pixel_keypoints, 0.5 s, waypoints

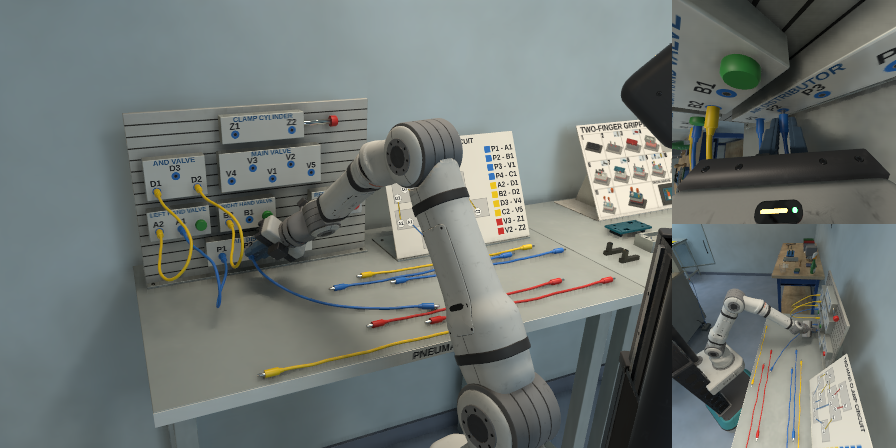R -193 70 1290, -73 38 57, 68 53 51, 12. Base. Camera 606, 0 -93 -37

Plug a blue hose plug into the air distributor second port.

R450512508413536510420543505
